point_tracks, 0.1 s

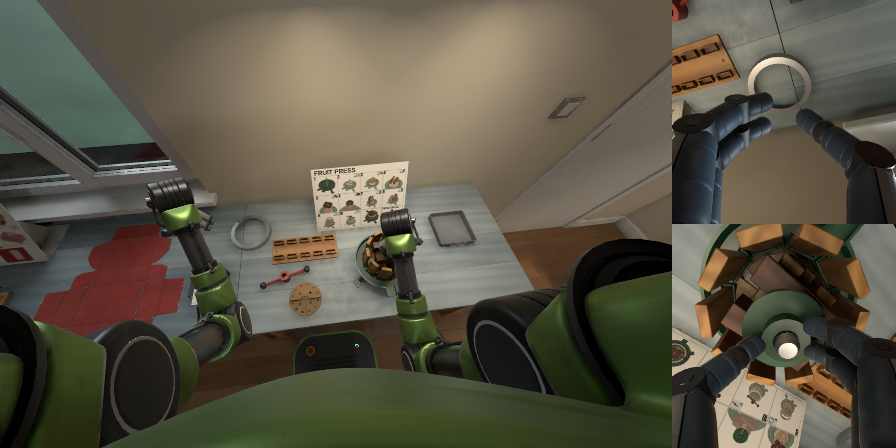R 201 76 821, -2 55 83, -62 65 -45, 29, tips 0 -23 144, 12 23 146, -12 23 146. L -444 -1 743, 4 36 93, -97 -21 13, 19, tips 0 19 145, 12 -17 147, -12 -18 147. Base. Head -6 59. Camera 950, 0 -51 -86
0: (398.4, 226.1, 0.721)
1: (393.3, 239.2, 0.832)
2: (386.4, 248.5, 0.810)
3: (0.000, -0.023, 0.144)
4: (0.012, 0.023, 0.146)
5: (-0.012, 0.023, 0.146)
10: (175.5, 207.3, 0.631)
11: (195.9, 221.4, 0.746)
12: (206.4, 223.9, 0.741)
13: (0.000, 0.019, 0.145)
14: (0.012, -0.017, 0.147)
15: (-0.012, -0.018, 0.147)
base: (0.000, 0.000, 0.000)
head: (-0.101, 1.029)

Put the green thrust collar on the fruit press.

0: (397.8, 227.2, 0.726)
1: (391.8, 241.3, 0.834)
2: (387.0, 247.8, 0.819)
3: (0.000, 0.000, 0.135)
4: (0.012, 0.003, 0.139)
5: (-0.012, 0.002, 0.139)
10: (175.5, 207.3, 0.631)
11: (195.9, 221.5, 0.746)
12: (206.3, 223.9, 0.741)
13: (0.000, 0.018, 0.145)
14: (0.012, -0.018, 0.147)
